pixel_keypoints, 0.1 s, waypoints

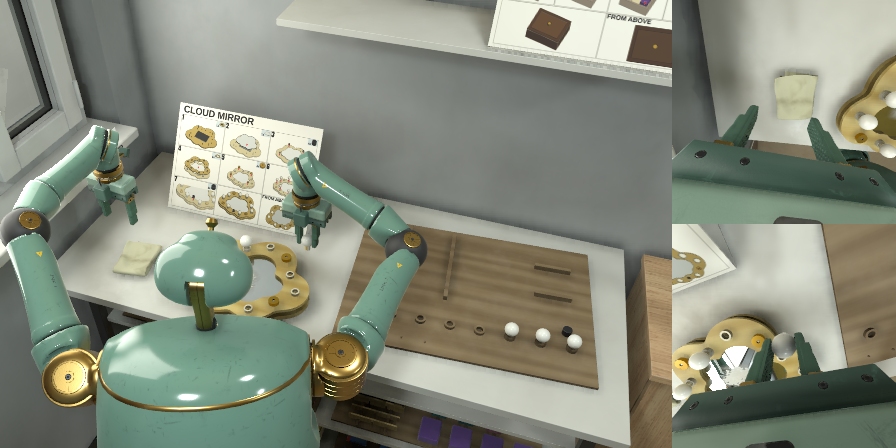R -70 40 1580, -1 77 64, 93 25 -28, 30. L -539 -23 1590, -2 76 65, 92 27 -30, 70. Base. Camera 1163, 2 -76 -65

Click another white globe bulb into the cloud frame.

R438450520433503518448510520 L275427500299492500270478500 B500501500
